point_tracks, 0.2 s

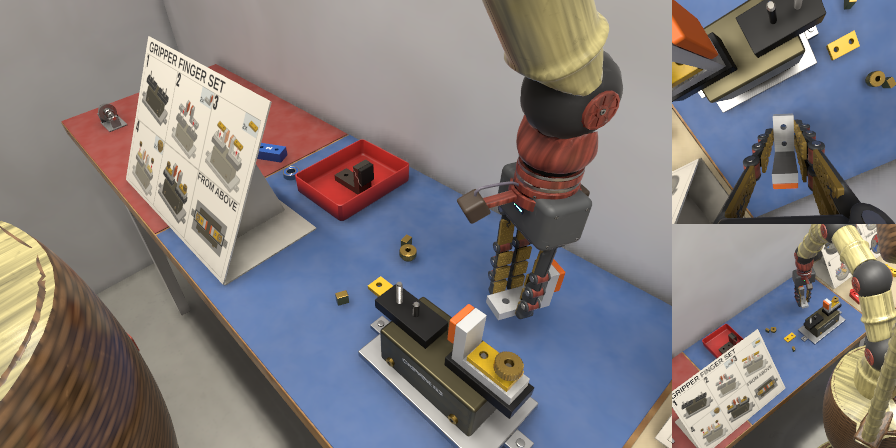R 234 89 603, 8 75 66, -26 -62 74, 31. Camera 554, -9 -75 -66
0: (534.0, 221.9, 0.524)
1: (526.9, 306.4, 0.584)
2: (505.1, 277.4, 0.622)

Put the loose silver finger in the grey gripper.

0: (536.9, 205.0, 0.508)
1: (525.6, 288.3, 0.574)
2: (511.3, 269.3, 0.599)
